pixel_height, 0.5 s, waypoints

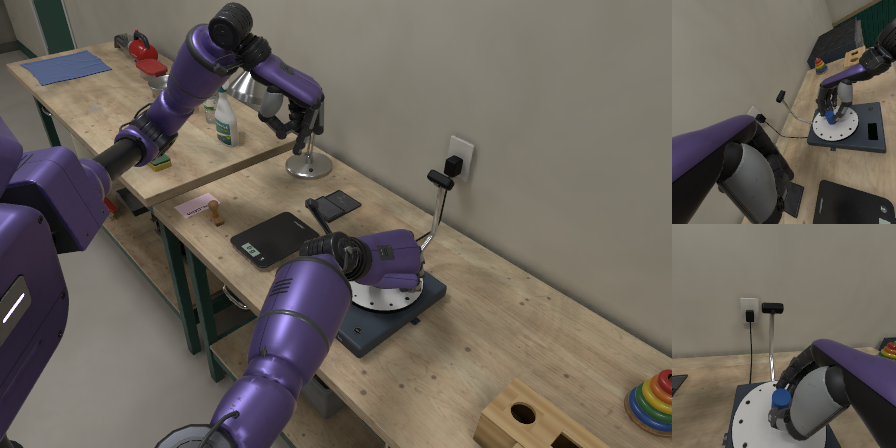R 137 882 974, 0 84 55, 97 -14 22, 38, tips 27 50 217, 37 115 219, 7 113 219, -22 109 213, -48 113 191. L -89 690 1217, 0 100 0, -100 0 5, 0, tips 37 -77 140, 30 -84 218, 10 -76 130, -17 -70 116, -39 -68 105. Camera 993, 1 61 79, 100 -2 0

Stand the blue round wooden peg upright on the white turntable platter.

R382264109500500500515t499492500i500507500m500508500r500514500l500514500 L296146302500500500500t500500500i500500501m500500500r500500500l500500499
